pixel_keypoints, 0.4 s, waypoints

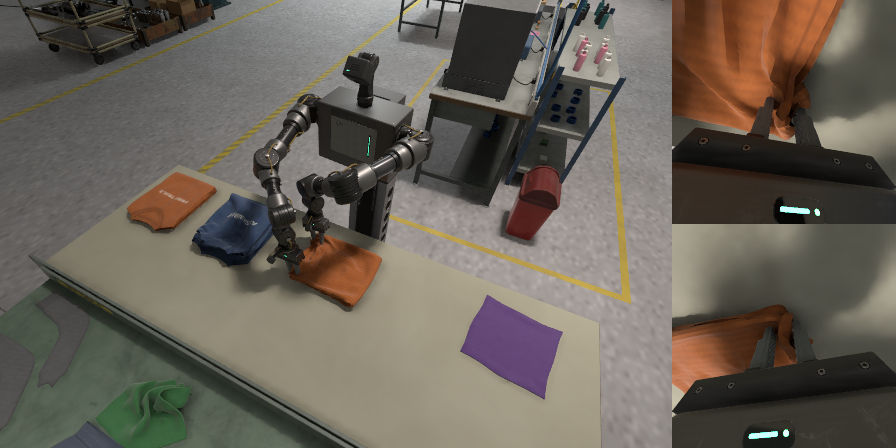R -172 189 1454, 11 75 65, -85 -26 45, 24. L -80 72 1571, 7 79 61, -87 -25 42, 28. Base. Camera 2016, 2 -70 -72

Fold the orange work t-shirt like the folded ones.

R453537501462570502456566499 L479491499480522497486525500 B500500499
